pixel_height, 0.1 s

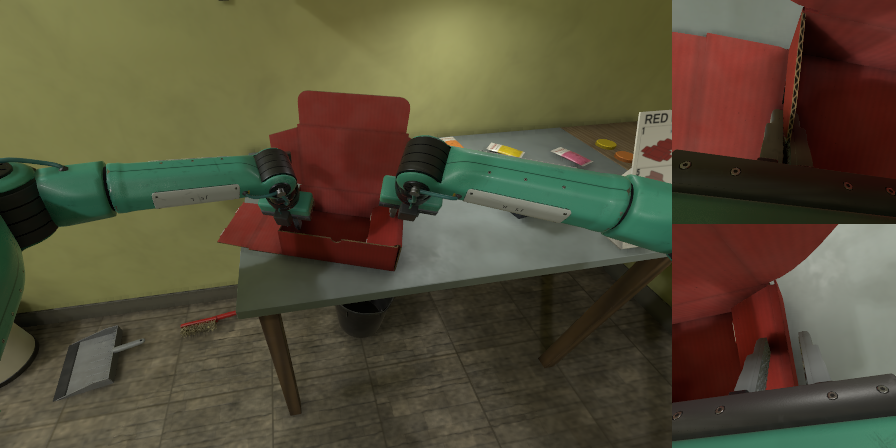R 147 439 511, 6 88 48, 98 5 -21, 31. L -99 510 555, 7 93 36, 98 0 -20, 4. Base. Head 5 43. Camera 528, 0 68 74, 100 0 0

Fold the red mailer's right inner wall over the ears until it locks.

R396220062498500495497 L296227002499500500502 B500500500
